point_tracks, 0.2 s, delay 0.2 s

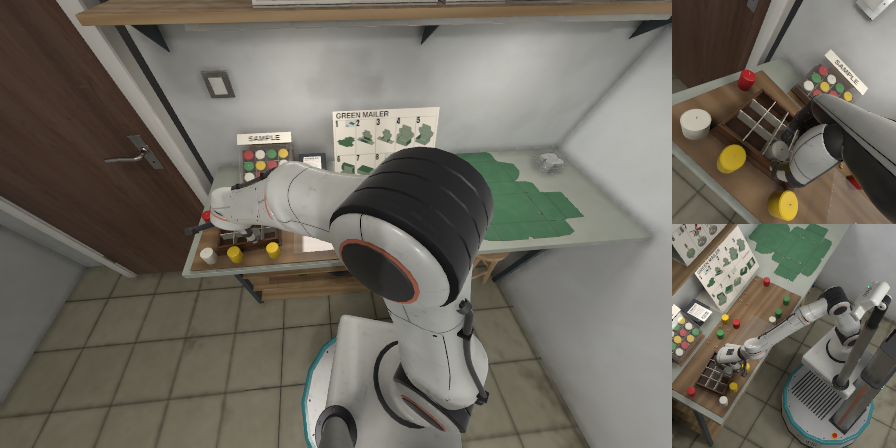R -282 24 761, 0 60 80, -31 -76 57, 26, tips 21 33 176, 21 100 178, 9 61 104, -14 57 93, -31 57 82. Camera 697, 0 -59 -81
0: (239.7, 206.9, 0.665)
1: (252.5, 235.5, 0.748)
2: (251.1, 224.9, 0.774)
3: (0.021, 0.033, 0.176)
4: (0.021, 0.100, 0.178)
5: (0.009, 0.061, 0.104)
6: (-0.014, 0.057, 0.093)
7: (-0.031, 0.057, 0.082)

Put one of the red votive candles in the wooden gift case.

0: (231.2, 198.8, 0.647)
1: (245.0, 229.9, 0.728)
2: (244.3, 217.7, 0.758)
3: (0.022, 0.028, 0.176)
4: (0.021, 0.104, 0.178)
5: (0.008, 0.062, 0.105)
6: (-0.014, 0.057, 0.094)
7: (-0.030, 0.056, 0.084)
